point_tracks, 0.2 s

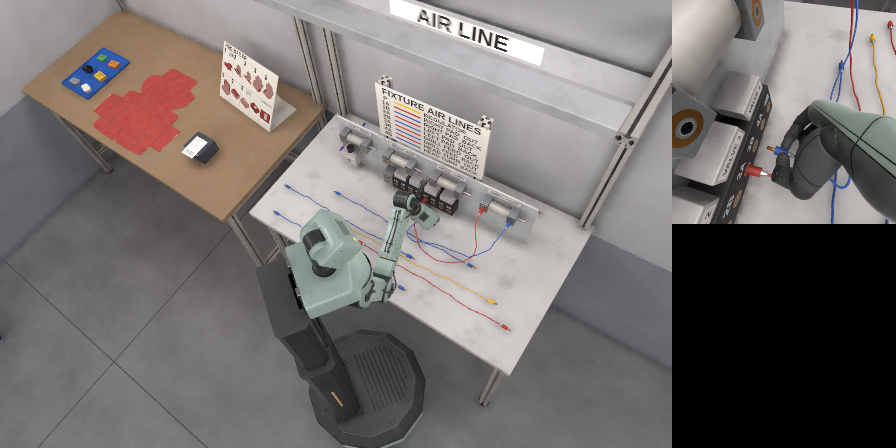R 384 -50 2152, 10 -14 99, 73 69 2, 0, tips 23 41 128, 25 67 131, 8 54 76, -13 52 67. Base. Camera 1925, -15 -49 -86
0: (427.9, 214.6, 2.034)
1: (423.8, 209.6, 2.152)
2: (427.3, 212.9, 2.153)
3: (0.023, 0.041, 0.128)
4: (0.025, 0.067, 0.131)
5: (0.008, 0.054, 0.076)
6: (-0.013, 0.052, 0.067)
base: (0.000, 0.000, 0.000)

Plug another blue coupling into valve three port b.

0: (429.0, 213.1, 2.037)
1: (424.9, 208.2, 2.155)
2: (428.3, 211.4, 2.155)
3: (0.024, 0.052, 0.123)
4: (0.027, 0.057, 0.125)
5: (0.008, 0.054, 0.075)
